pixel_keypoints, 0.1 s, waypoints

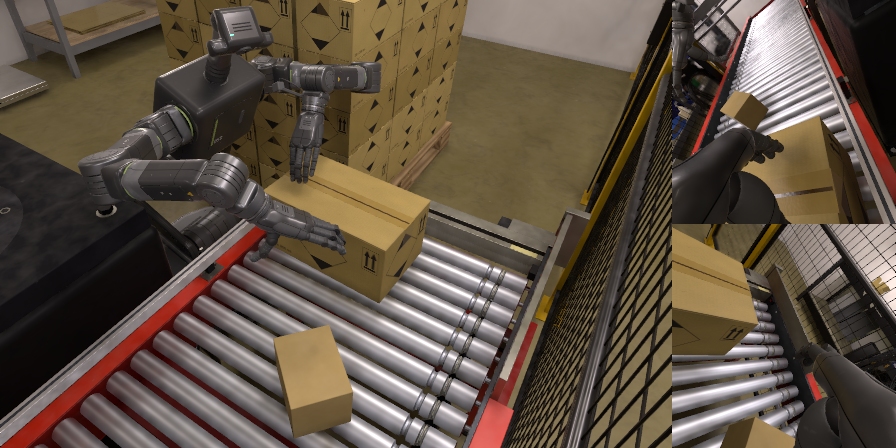R -74 63 915, 7 82 57, 98 -16 11, 96, tips 15 -36 106, 21 129 107, 4 130 108, -13 131 105, -31 125 83. L -90 -156 1243, -2 75 66, 25 -64 73, 96, tips 15 12 123, 21 -106 124, 4 -106 125, -13 -107 122, -28 -104 102. Camera 1548, 1 -75 -66

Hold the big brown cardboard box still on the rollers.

R466568531447664487504642500t500500501i500500500m500499500r500500500 L464351500472393500459429500
